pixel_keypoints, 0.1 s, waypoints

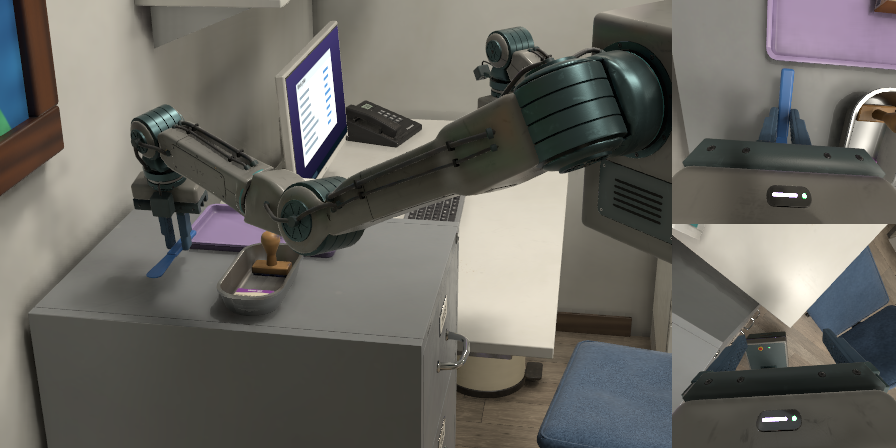R 320 -126 2105, 3 92 39, 84 -23 49, 110. L -261 28 1855, 7 82 57, 97 7 -22, 17. Camera 793, -3 -92 -39

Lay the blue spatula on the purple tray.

R670307500641409500694388500 L337388492352480495334481490
